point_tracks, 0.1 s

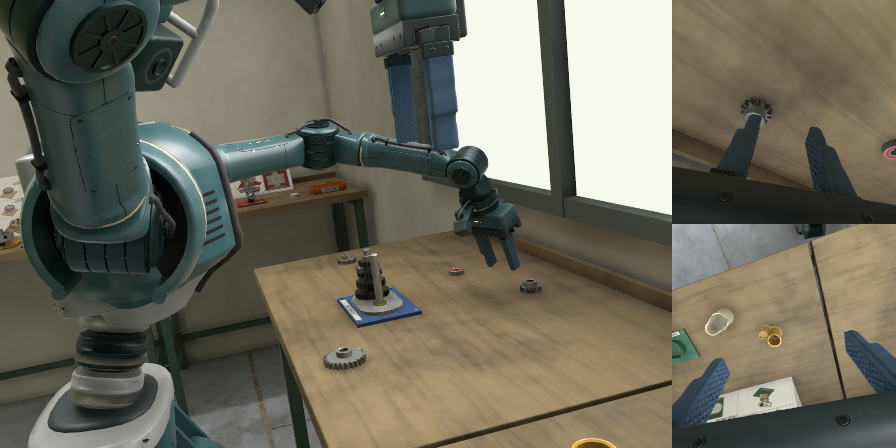R 79 -83 567, 14 97 20, -15 -18 97, 110. L 320 71 1204, 40 83 38, -60 -8 79, 44. Base. Camera 420, -14 -97 -20
0: (407.3, -6.7, 0.543)
1: (445.7, 134.5, 0.504)
2: (404.4, 129.1, 0.630)
10: (481.8, 207.5, 1.158)
11: (488.0, 258.0, 1.229)
12: (515.0, 262.1, 1.179)
base: (0.000, 0.000, 0.000)

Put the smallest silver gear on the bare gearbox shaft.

0: (407.4, -6.6, 0.543)
1: (445.7, 134.6, 0.504)
2: (404.5, 129.2, 0.630)
10: (483.8, 207.2, 1.159)
11: (490.6, 257.6, 1.230)
12: (517.1, 261.9, 1.178)
